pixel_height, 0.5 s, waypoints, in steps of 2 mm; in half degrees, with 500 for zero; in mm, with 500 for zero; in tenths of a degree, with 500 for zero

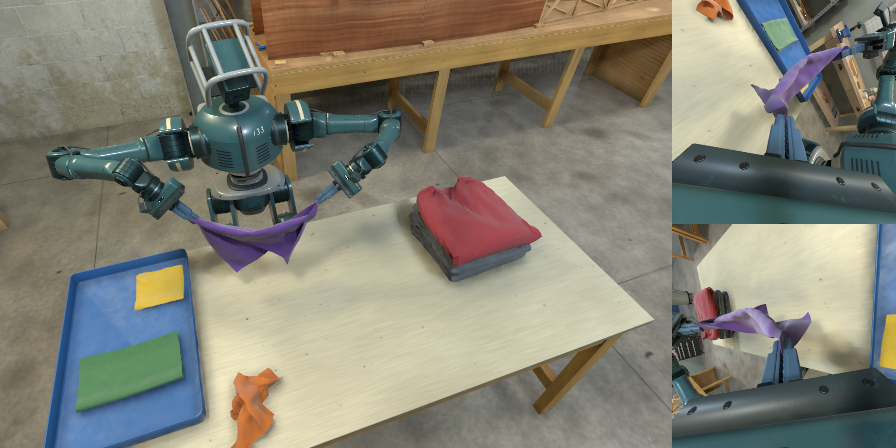R -410 807 846, 64 77 -3, -72 58 -39, 2. L -47 817 945, -78 56 -27, -61 -57 55, 2. Base. Camera 1938, 0 70 71, 100 0 0

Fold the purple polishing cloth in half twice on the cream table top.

R191218564499496499498 L320196562503499499498
